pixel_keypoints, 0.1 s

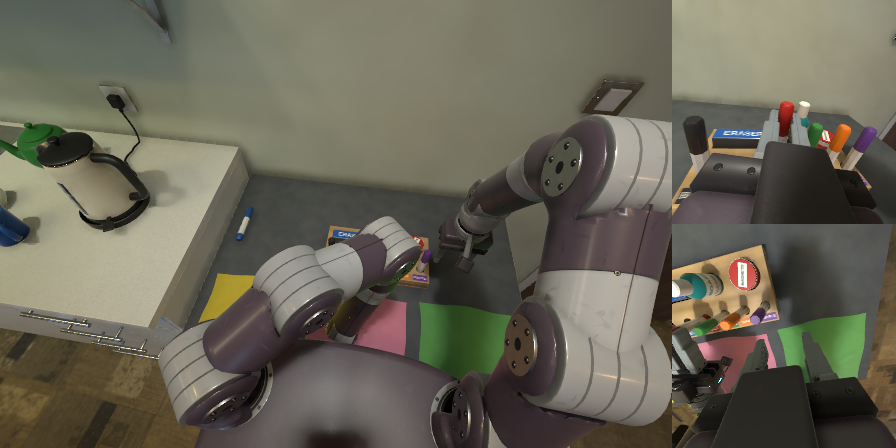R 269 79 719, 0 55 84, 98 15 -10, 50. L 89 54 791, 33 -79 52, 94 27 -19, 17. Base. Head 10 55. Camera 1613, 0 -58 -82

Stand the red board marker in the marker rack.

R631509500 L519593506537532508529529504 B500500500
